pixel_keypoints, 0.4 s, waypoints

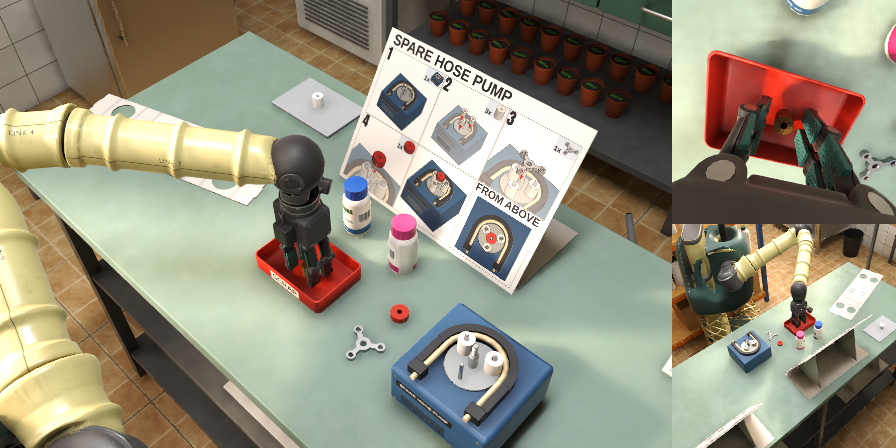R -47 67 1194, 6 67 74, 70 50 -51, 43. Camera 956, -5 -67 -74

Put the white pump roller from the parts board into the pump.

R458438460
